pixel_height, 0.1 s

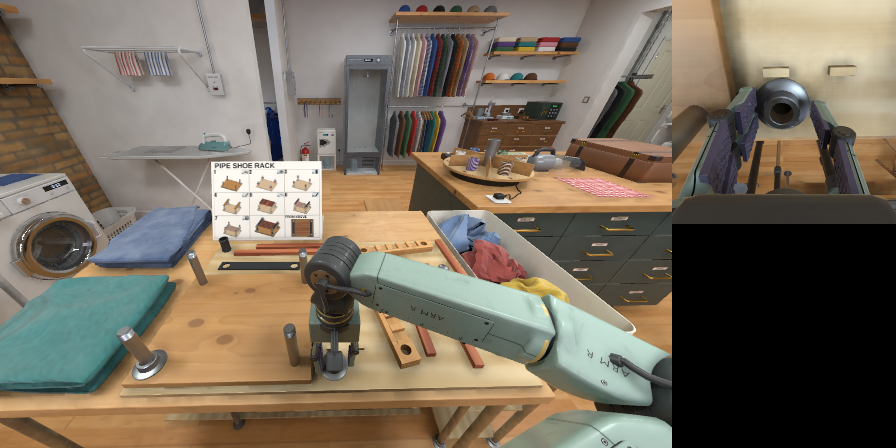R -3 470 245, 0 100 0, 100 0 0, 52. Base. Camera 510, 0 52 85, 100 0 0

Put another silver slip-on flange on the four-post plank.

R334357041500500500460
